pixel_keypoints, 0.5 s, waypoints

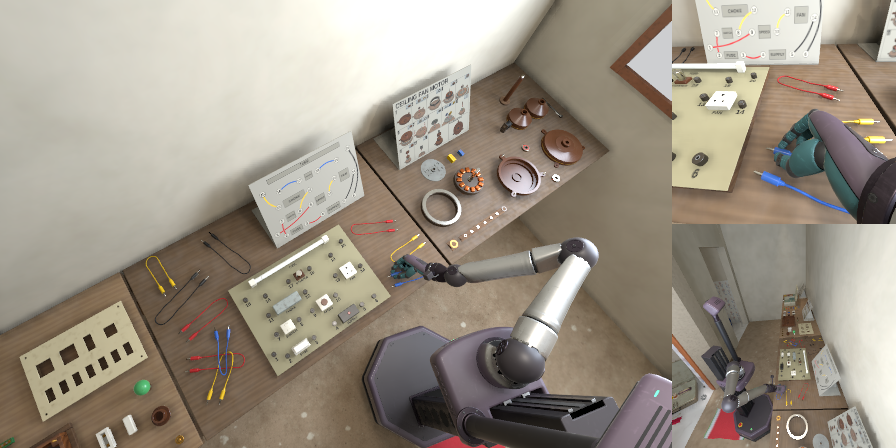R 224 188 1374, -61 54 58, -37 -84 39, 0, tips 15 38 124, 16 59 125, 6 44 65, -9 41 58, -21 40 52. Base. Camera 1323, 9 -40 -91

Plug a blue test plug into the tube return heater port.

R582550494560576494558569494t500506499i501492498m500501498r499503498l500501499
